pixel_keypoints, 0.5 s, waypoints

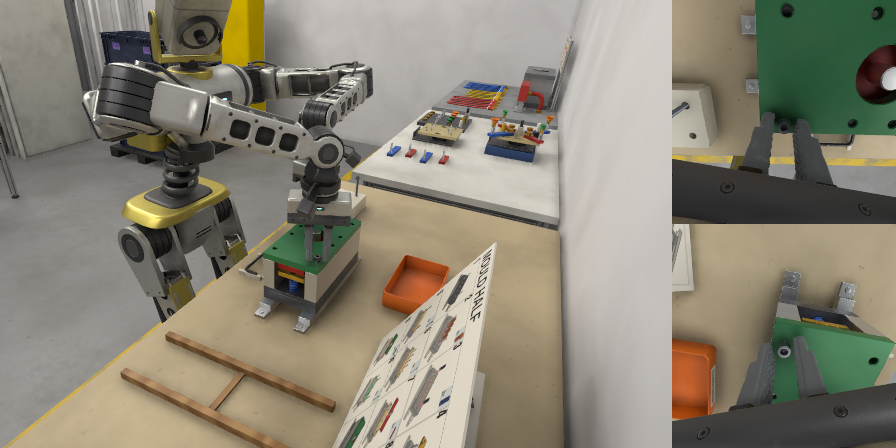R -35 56 817, -6 88 47, -100 -6 -2, 20. L -47 -39 992, -6 88 47, -59 35 -73, 20. Base. Camera 1436, 6 -88 -47

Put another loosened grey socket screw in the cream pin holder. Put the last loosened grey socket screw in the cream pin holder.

R483456501485545494476539507 L481399501474473513483473489 B500500500
